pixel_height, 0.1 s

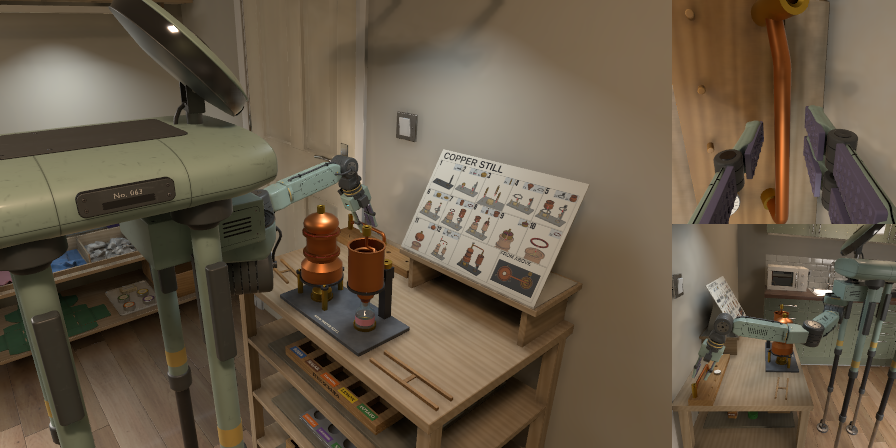R 103 645 1569, 32 91 24, 73 -40 55, 33. Base. Camera 715, 0 38 93, 100 0 0

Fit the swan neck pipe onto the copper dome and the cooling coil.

R365224071500500500467
